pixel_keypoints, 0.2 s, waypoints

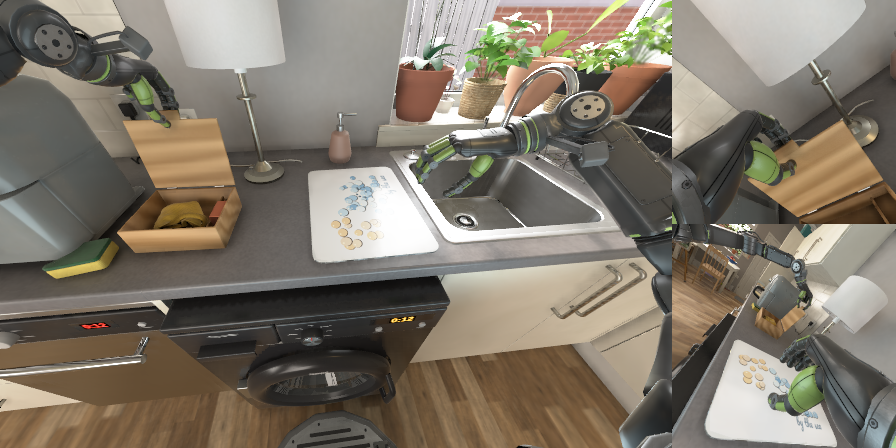R 200 -79 448, -46 62 63, -88 -41 -24, 51, tips 15 14 124, 21 80 125, 4 80 125, -13 80 121, -28 83 109. L -365 -235 485, -3 47 88, 7 88 -47, 22, tips 15 -28 124, 24 -65 125, 6 -65 125, -10 -40 66, -22 -39 59. Base. Head -6 42. Camera 385, 0 -74 -67

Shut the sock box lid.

R652361500613452501583427498t500500500i500500500m500500500r500500500l500499500 L285242491328346496334329490t500497500i500504500m500504500r500500499l501500500 B500500500 E497500
